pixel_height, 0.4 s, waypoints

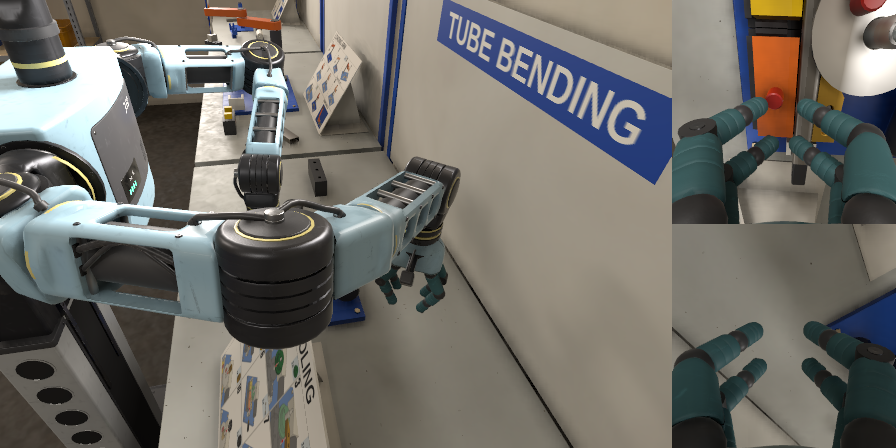R 133 523 477, 0 100 0, -94 0 34, 32, tips 18 -24 131, 19 24 131, -19 24 131, -19 -24 131. L -132 586 607, -4 100 2, 97 4 23, 23, tips 18 18 130, 19 -21 131, -19 -12 129, -19 12 129. Base. Camera 685, 1 62 79, 100 -2 0

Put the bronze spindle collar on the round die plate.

R408293162500500500501t500500500i500500500m500500500r500500500 L327240115501451498519t501511501i500492499m500484502r500517503 B500500500
